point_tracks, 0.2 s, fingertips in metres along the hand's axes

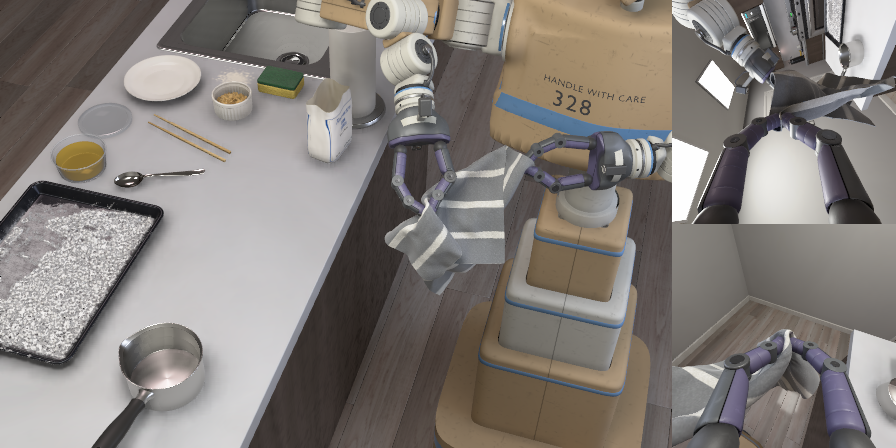R 134 -27 1380, 10 95 -29, -100 9 -5, 0, tips 0 -5 146, 0 11 146. L 291 -87 1409, -99 7 -10, 2 87 49, 0, tips 0 4 147, 0 -9 147. Camera 2239, -2 -71 -71
0: (416.8, 128.6, 1.415)
1: (433.6, 203.9, 1.381)
2: (420.1, 205.0, 1.380)
3 thumb: (0.000, -0.005, 0.146)
4 index: (0.000, 0.011, 0.146)
10: (607.6, 159.6, 1.420)
11: (529.4, 170.9, 1.414)
12: (530.5, 158.8, 1.404)
13 thumb: (0.000, 0.004, 0.147)
14 index: (0.000, -0.009, 0.147)

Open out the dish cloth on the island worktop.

0: (409.9, 134.3, 1.423)
1: (426.4, 209.7, 1.392)
2: (412.7, 210.9, 1.391)
3 thumb: (0.000, 0.026, 0.124)
4 index: (0.000, -0.035, 0.113)
10: (611.0, 149.3, 1.403)
11: (530.4, 159.2, 1.405)
12: (531.9, 148.0, 1.392)
13 thumb: (0.000, -0.030, 0.122)
14 index: (0.000, 0.035, 0.113)
